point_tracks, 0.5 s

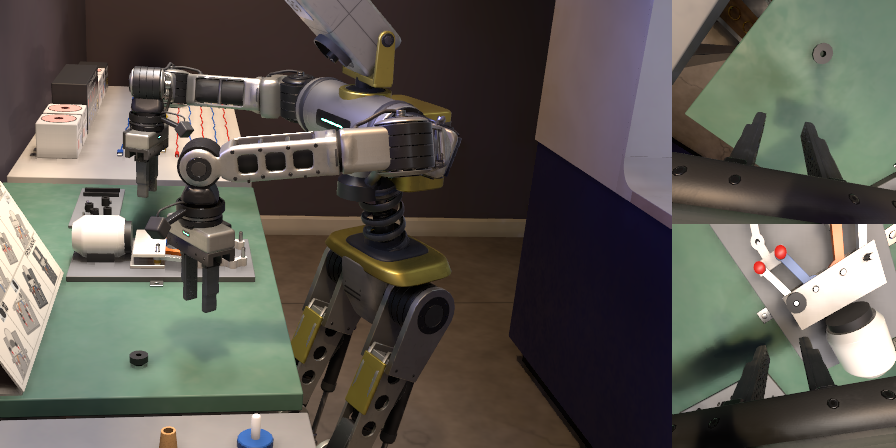R -373 -71 1716, -8 94 33, -17 31 -94, 35. L -203 109 1293, -6 94 34, -66 -29 69, 41. Base. Camera 1547, 7 -94 -33
0: (146.6, 127.7, 1.677)
1: (151.3, 183.3, 1.742)
2: (141.0, 190.9, 1.691)
10: (199.5, 220.6, 1.253)
11: (187.5, 289.3, 1.314)
12: (210.0, 303.7, 1.272)
base: (0.000, 0.000, 0.000)

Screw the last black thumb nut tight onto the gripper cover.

0: (114.1, 110.1, 1.753)
1: (113.5, 163.6, 1.817)
2: (116.1, 171.0, 1.768)
10: (138.5, 261.8, 1.246)
11: (128.8, 328.9, 1.307)
12: (149.5, 344.8, 1.265)
